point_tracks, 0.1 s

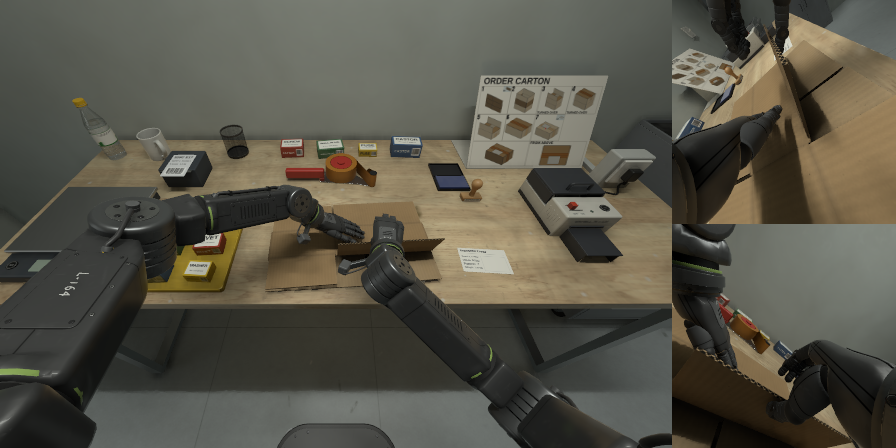R 102 29 633, 8 21 98, 14 -97 19, 34, tips 11 16 104, 18 63 105, 3 63 105, -10 64 102, -23 65 92. L -9 57 734, -5 67 74, -96 18 -22, 25, tips 46 -87 62, 23 -121 81, 5 -129 85, -15 -122 82, -33 -101 75. Base. Head 0 49. Camera 1477, 0 -66 -75
0: (382.3, 225.3, 0.516)
1: (376.2, 246.3, 0.628)
2: (378.7, 224.1, 0.638)
3: (0.011, 0.016, 0.104)
4: (0.018, 0.063, 0.105)
5: (0.003, 0.063, 0.105)
6: (-0.010, 0.064, 0.102)
7: (-0.023, 0.065, 0.092)
10: (333.6, 213.7, 0.644)
11: (323.8, 245.3, 0.729)
12: (339.5, 242.0, 0.739)
13: (0.046, -0.087, 0.062)
14: (0.023, -0.121, 0.081)
15: (0.005, -0.129, 0.085)
16: (-0.015, -0.122, 0.082)
17: (-0.033, -0.101, 0.075)
base: (0.000, 0.000, 0.000)
head: (0.000, 0.849)

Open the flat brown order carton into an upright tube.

0: (382.1, 215.6, 0.524)
1: (376.8, 234.7, 0.637)
2: (378.8, 218.8, 0.645)
3: (0.013, 0.025, 0.103)
4: (0.018, 0.064, 0.105)
7: (-0.023, 0.066, 0.092)
10: (335.1, 216.3, 0.648)
11: (326.2, 247.0, 0.732)
12: (336.6, 245.4, 0.739)
15: (0.017, -0.112, 0.100)
16: (-0.015, -0.122, 0.081)
head: (-0.002, 0.849)
